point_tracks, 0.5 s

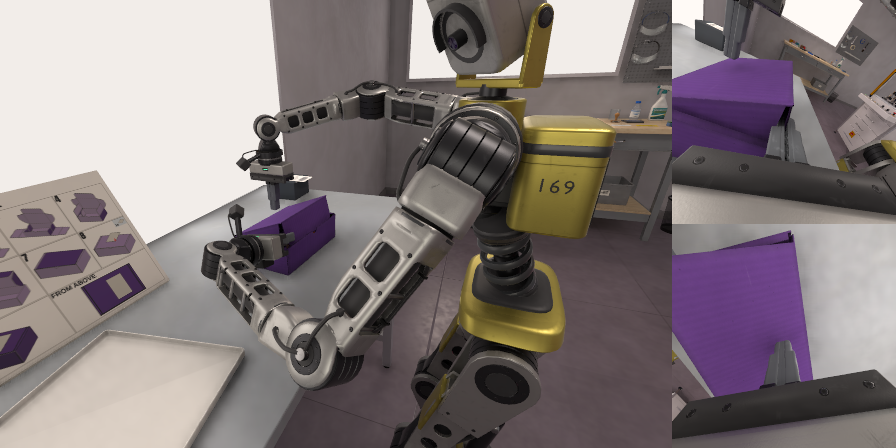R -170 -53 925, 3 92 40, -89 -16 42, 0. L -116 32 801, 49 -17 85, 86 -3 -50, 2. Base. Camera 438, -3 -92 -40
0: (269.4, 161.3, 0.877)
1: (277.0, 204.4, 0.921)
2: (271.1, 203.4, 0.929)
10: (252.1, 248.2, 0.698)
11: (290.7, 236.3, 0.795)
12: (283.4, 236.4, 0.806)
base: (0.000, 0.000, 0.000)

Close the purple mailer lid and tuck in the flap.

0: (293.6, 155.0, 0.836)
1: (300.4, 200.4, 0.880)
2: (294.0, 199.4, 0.888)
10: (252.3, 248.0, 0.698)
11: (290.5, 236.4, 0.796)
12: (283.9, 236.5, 0.806)
